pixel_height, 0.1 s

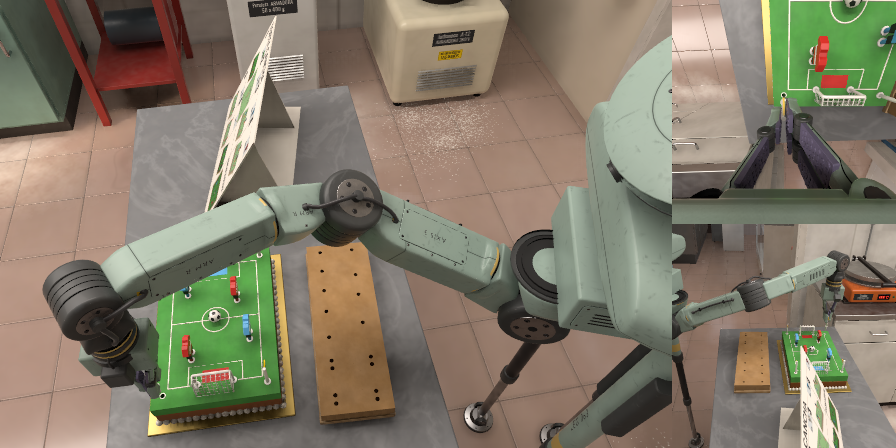R -287 760 293, 0 100 0, 99 0 13, 4. Base. Camera 907, 0 79 62, 100 0 0

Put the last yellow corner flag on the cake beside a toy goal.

R148382140500500501496 B500500500
